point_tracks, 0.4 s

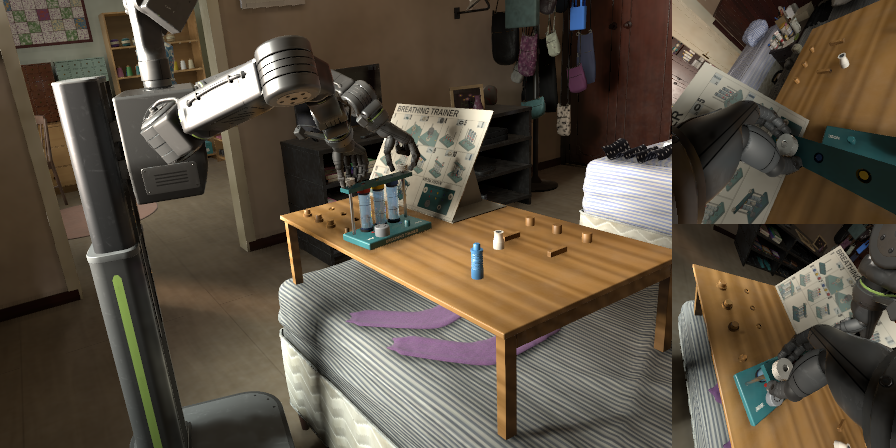R 26 -102 1326, 9 96 28, 39 -29 87, 32, tips 13 17 104, 18 62 105, 3 63 106, -11 62 102, -23 63 92. L 166 -146 1414, 9 95 31, -99 7 8, 33, tips 14 -17 105, 20 -62 105, 5 -63 106, -8 -34 51, -18 -33 46. Base. Camera 698, -10 -94 -31
0: (341.6, 129.5, 1.292)
1: (341.8, 182.6, 1.303)
2: (350.1, 177.7, 1.349)
3: (0.013, 0.017, 0.104)
4: (0.018, 0.062, 0.105)
5: (0.003, 0.063, 0.106)
6: (-0.011, 0.062, 0.102)
7: (-0.023, 0.063, 0.092)
10: (398.1, 117.9, 1.376)
11: (390.1, 166.2, 1.416)
12: (411.0, 164.7, 1.412)
13: (0.014, -0.017, 0.105)
14: (0.020, -0.062, 0.105)
15: (0.005, -0.063, 0.106)
16: (-0.008, -0.034, 0.051)
17: (-0.018, -0.033, 0.046)
base: (0.000, 0.000, 0.000)

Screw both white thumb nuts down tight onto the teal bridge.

0: (342.4, 128.7, 1.290)
1: (349.6, 181.0, 1.307)
2: (345.1, 177.2, 1.347)
3: (0.013, 0.024, 0.104)
4: (0.017, 0.056, 0.105)
5: (0.003, 0.062, 0.105)
6: (-0.011, 0.053, 0.102)
7: (-0.024, 0.055, 0.092)
10: (398.1, 117.5, 1.375)
11: (395.4, 166.6, 1.403)
12: (407.2, 163.5, 1.422)
13: (0.013, -0.024, 0.105)
14: (0.020, -0.055, 0.105)
15: (0.005, -0.054, 0.106)
16: (-0.009, -0.034, 0.056)
17: (-0.018, -0.033, 0.050)
